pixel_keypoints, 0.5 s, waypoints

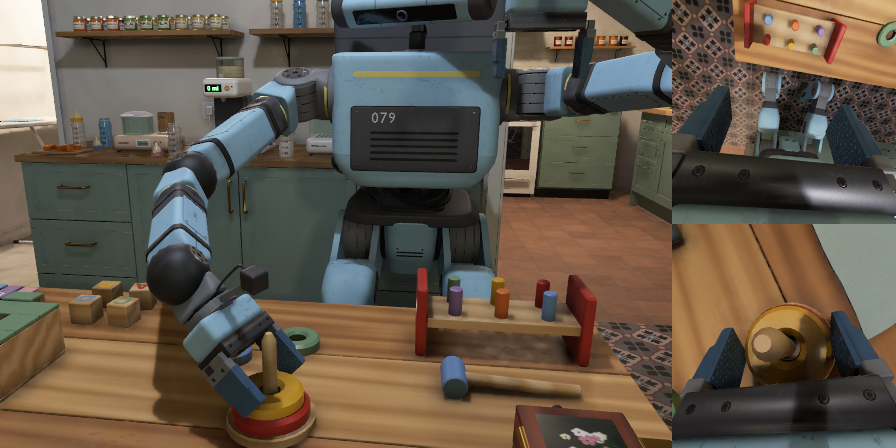R -79 188 661, 68 72 -13, -42 24 -88, 83. L 276 -210 746, 0 97 26, -99 -3 14, 94. Camera 410, 0 -97 -26

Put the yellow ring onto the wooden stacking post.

R370622501457701507407770493 L709134500
